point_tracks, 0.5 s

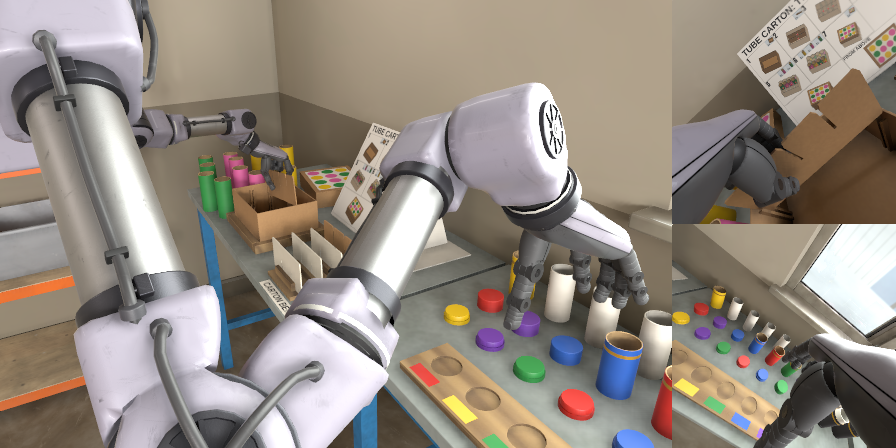R 231 82 533, 4 92 40, 89 -22 40, 96, tips 15 -12 123, 26 105 124, 5 106 125, -16 106 122, -40 102 103. L -164 -116 1459, 10 88 47, -89 29 -34, 21, tips 15 -26 125, 22 -62 125, 5 -63 125, -12 -42 58, -27 -38 55. Base. Camera 1374, -4 -92 -40
0: (570.7, 194.4, 0.485)
1: (512.9, 317.1, 0.510)
2: (591.5, 286.5, 0.556)
3: (0.015, -0.012, 0.123)
4: (0.026, 0.105, 0.124)
5: (0.005, 0.106, 0.125)
6: (-0.016, 0.106, 0.122)
7: (-0.040, 0.102, 0.103)
10: (271.6, 143.3, 1.402)
11: (271.6, 184.7, 1.452)
12: (284.8, 181.0, 1.466)
13: (0.015, -0.026, 0.125)
14: (0.022, -0.062, 0.125)
15: (0.005, -0.063, 0.125)
16: (-0.012, -0.042, 0.058)
17: (-0.027, -0.038, 0.055)
base: (0.000, 0.000, 0.000)

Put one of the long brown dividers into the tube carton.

0: (570.8, 194.7, 0.484)
1: (513.0, 317.4, 0.509)
2: (591.7, 286.8, 0.556)
10: (269.5, 139.4, 1.392)
11: (270.2, 181.8, 1.437)
12: (284.2, 177.8, 1.452)
13: (0.015, -0.027, 0.124)
14: (0.022, -0.065, 0.125)
15: (0.005, -0.066, 0.125)
16: (-0.011, -0.040, 0.072)
17: (-0.027, -0.038, 0.059)
